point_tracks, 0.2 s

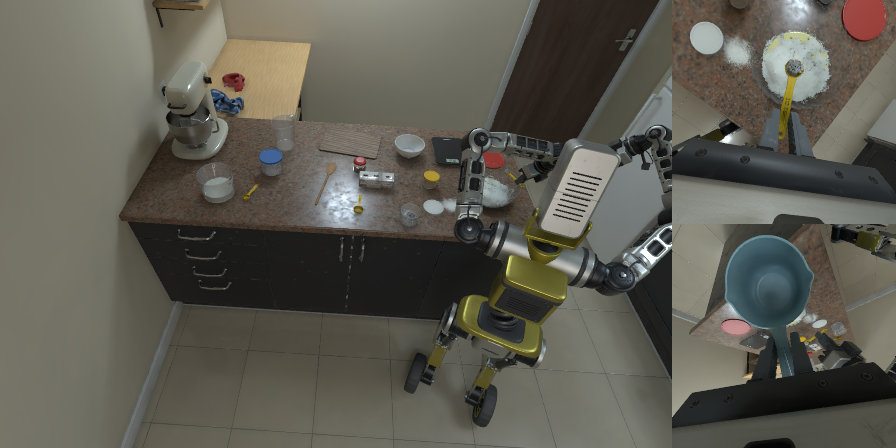R 961 -224 1436, -53 34 78, -46 65 -60, 19. L 727 -171 1512, -18 33 93, 92 -27 27, 13. Base. Camera 1213, 3 -67 -74
0: (627.9, 147.4, 1.343)
1: (592.1, 160.2, 1.448)
2: (591.5, 166.1, 1.424)
10: (540.0, 165.4, 1.401)
11: (522.8, 178.7, 1.516)
12: (516.1, 180.7, 1.507)
base: (0.000, 0.000, 0.000)

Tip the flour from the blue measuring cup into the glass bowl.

0: (627.6, 147.2, 1.343)
1: (591.8, 161.5, 1.442)
2: (591.5, 164.5, 1.430)
10: (539.8, 165.4, 1.400)
11: (521.4, 179.1, 1.514)
12: (517.4, 180.4, 1.509)
base: (0.000, 0.000, 0.001)
